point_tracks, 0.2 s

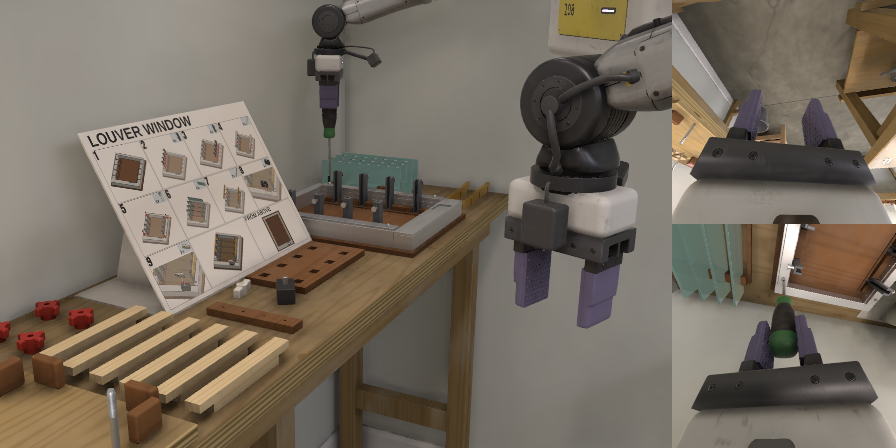R -15 -271 1701, -1 96 28, -9 28 -96, 29. L 199 66 672, 0 96 28, 66 21 -73, 52. Base. Camera 453, 0 -96 -28
0: (328.8, 45.6, 1.668)
1: (329.5, 99.6, 1.724)
2: (327.4, 102.3, 1.678)
10: (573.2, 163.5, 0.639)
11: (598.7, 309.7, 0.646)
12: (527.4, 287.0, 0.698)
base: (0.000, 0.000, 0.000)

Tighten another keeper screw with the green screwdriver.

0: (327.7, 45.0, 1.666)
1: (326.0, 99.9, 1.709)
2: (329.3, 101.0, 1.690)
10: (573.1, 163.5, 0.639)
11: (598.5, 309.8, 0.646)
12: (527.2, 287.0, 0.698)
